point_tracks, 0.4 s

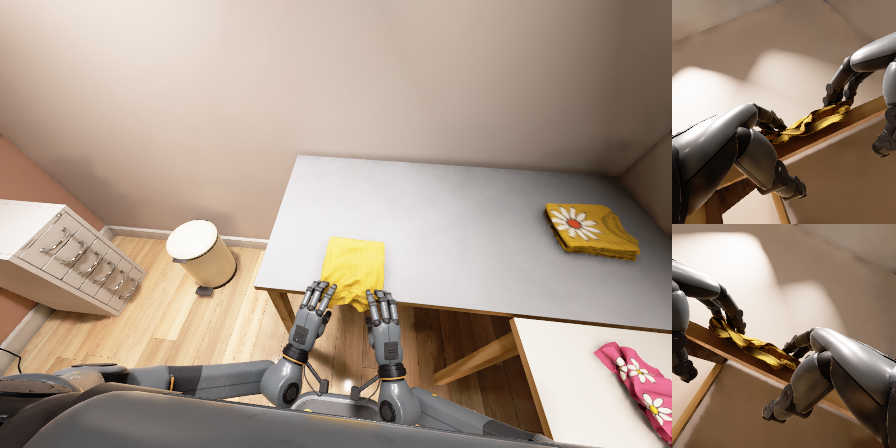R 94 228 678, -17 -43 89, 7 -90 -42, 79, tips 17 1 124, 28 96 125, 6 96 125, -17 94 121. L -21 212 690, 42 -36 83, -6 91 42, 80, tips 17 1 124, 28 -95 125, 6 -97 124, -17 -94 121. Base. Camera 1431, 0 -63 -78
0: (385.4, 346.6, 0.571)
1: (367.6, 321.6, 0.699)
2: (372.4, 293.5, 0.657)
3: (0.017, 0.001, 0.124)
4: (0.028, 0.096, 0.125)
5: (0.006, 0.096, 0.125)
6: (-0.017, 0.094, 0.121)
10: (304.6, 332.3, 0.590)
11: (326.6, 314.6, 0.711)
12: (328.4, 285.9, 0.669)
13: (0.017, 0.001, 0.124)
14: (0.028, -0.095, 0.125)
15: (0.006, -0.097, 0.124)
16: (-0.017, -0.094, 0.121)
base: (0.000, 0.000, 0.000)

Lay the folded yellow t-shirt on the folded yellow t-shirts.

0: (386.1, 345.7, 0.566)
1: (368.3, 319.7, 0.691)
2: (372.5, 294.4, 0.656)
3: (0.017, 0.005, 0.124)
4: (0.028, 0.089, 0.125)
5: (0.006, 0.088, 0.125)
6: (-0.017, 0.087, 0.121)
10: (304.5, 331.0, 0.586)
11: (326.8, 312.4, 0.704)
12: (328.4, 287.0, 0.669)
13: (0.016, -0.005, 0.123)
14: (0.027, -0.087, 0.125)
15: (0.006, -0.089, 0.124)
16: (-0.017, -0.087, 0.121)
